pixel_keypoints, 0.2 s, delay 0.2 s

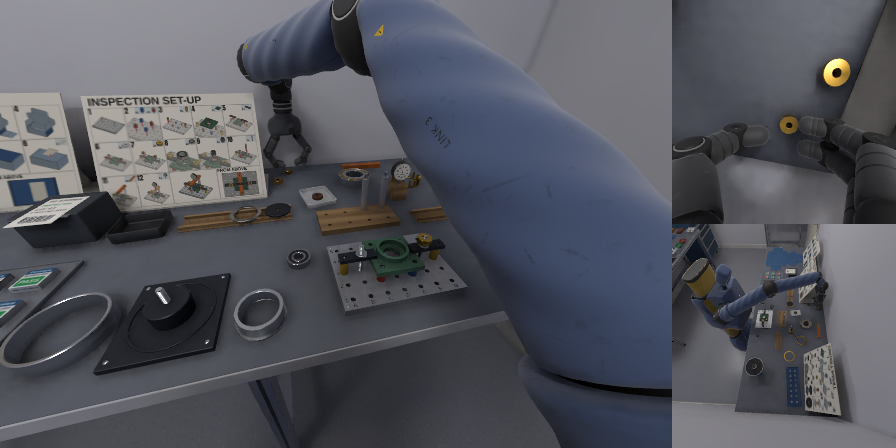R -170 -214 822, 0 82 57, -93 21 -31, 33, tips 0 -29 158, 15 26 160, -15 27 160. Base. Head -3 34. Camera 318, 0 -83 -56

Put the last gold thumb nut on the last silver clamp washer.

R448363501461412503444416499t500500500i500500500m500500500 B500500500
